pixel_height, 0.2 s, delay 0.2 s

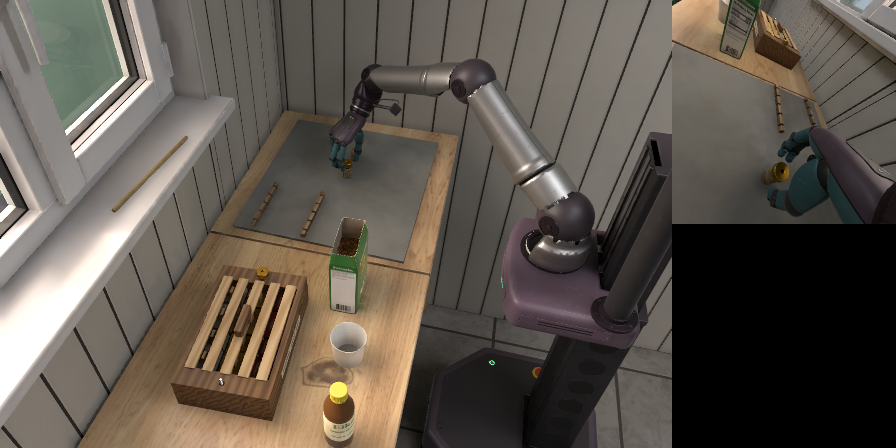R 30 987 1292, 0 100 0, -72 0 -70, 44, tips 15 17 124, 24 77 126, 6 77 125, -10 40 67, -21 39 59. Base. Camera 1052, 0 69 72, 100 1 0

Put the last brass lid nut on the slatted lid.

R347160064500500500489t500505500i500493500m500495500r500500500l499500500 B500500500
